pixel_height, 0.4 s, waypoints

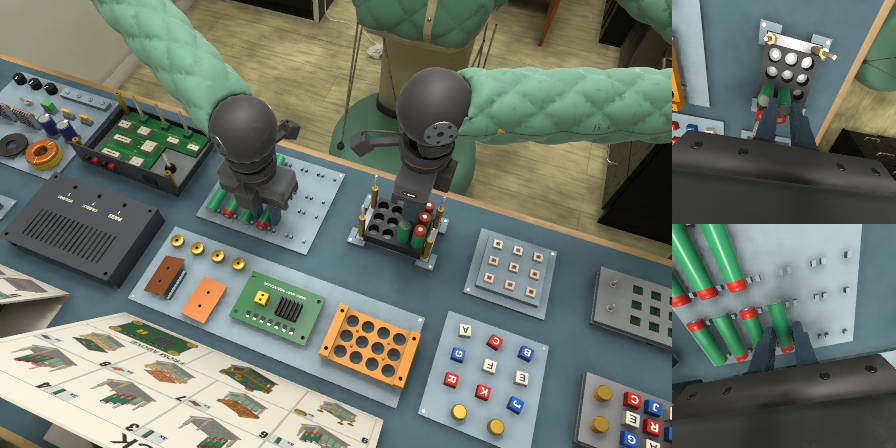R -126 682 431, 1 100 0, 93 -1 -37, 23. L 107 617 401, -1 100 -1, 37 1 93, 17. Base. Camera 698, -1 86 52, 100 1 0

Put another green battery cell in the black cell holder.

R266213016500500500477 L411205083501501500511 B500500500
